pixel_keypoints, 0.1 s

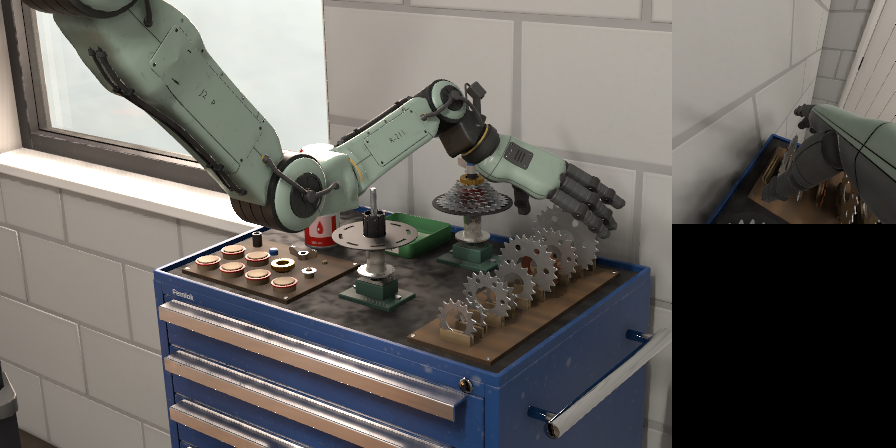R 336 -23 1704, 32 63 70, 85 14 -51, 115, tips 22 13 152, 34 167 122, 5 161 140, -20 160 130. Base. Camera 656, -5 -94 -33

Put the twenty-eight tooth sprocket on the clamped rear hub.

R695405501669473501750489501t500500500i500500500m500500500r500500500
